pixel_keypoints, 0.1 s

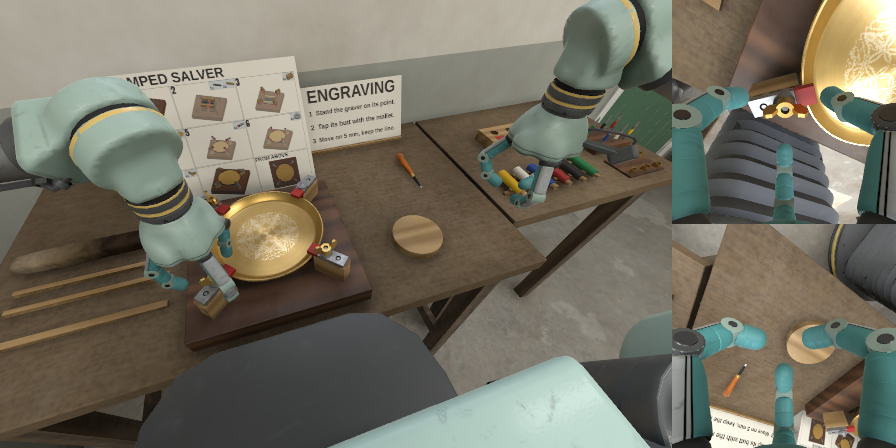R 303 -57 479, 0 66 75, -94 26 -23, 36, tips 0 -26 132, 23 13 133, -22 13 132. L -191 78 423, 0 66 75, 21 -74 64, 73, tips 0 45 146, 38 -22 146, -39 -22 146. Base. Head -17 49. Camera 1288, 0 -66 -75

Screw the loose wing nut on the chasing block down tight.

R712356500685444501657456499t500500500i500500500m500500500 L341492508389536503360609511t500499500i500500500m500500500 B500500500 E501500
